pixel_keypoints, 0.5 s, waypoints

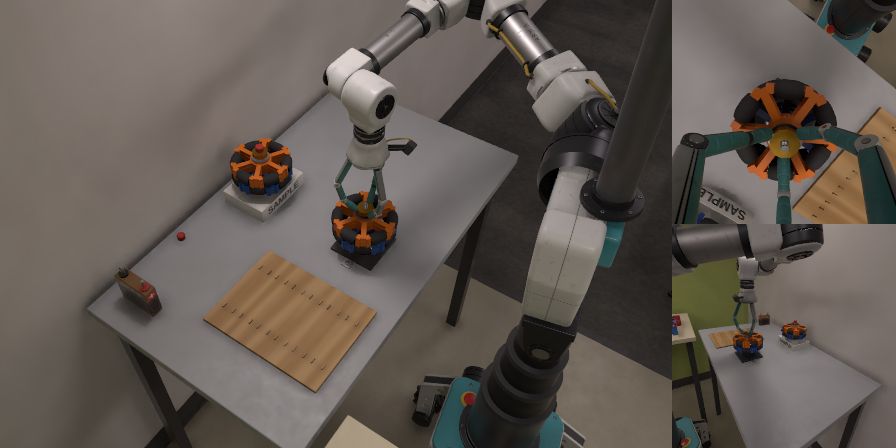R 63 -37 1355, 0 65 76, -49 66 -57, 30, tips 0 -21 199, 19 11 199, -18 10 199. Base. Camera 1931, 0 -65 -76

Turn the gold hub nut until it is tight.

R530413500530459503526487498t500496500i503502500m498501500 B500500500
